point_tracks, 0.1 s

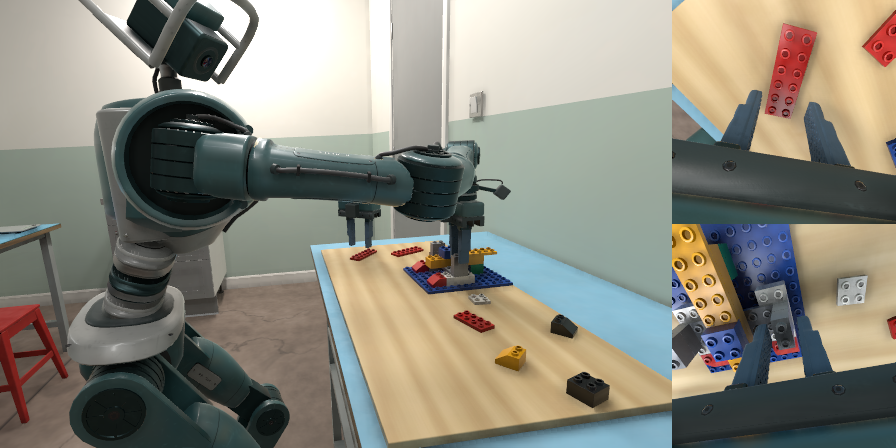R 263 67 802, 5 98 21, 15 20 -97, 27. L 67 50 1049, 4 98 21, 81 9 -58, 43. Base. Camera 325, -5 -98 -21
0: (459.4, 198.5, 0.777)
1: (453.4, 251.3, 0.825)
2: (463.7, 257.4, 0.780)
10: (357.9, 198.4, 1.025)
11: (368.9, 242.4, 1.031)
12: (349.9, 239.8, 1.068)
base: (0.000, 0.000, 0.000)

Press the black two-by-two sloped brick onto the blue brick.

0: (459.4, 197.5, 0.777)
1: (453.4, 250.4, 0.825)
2: (463.7, 256.5, 0.779)
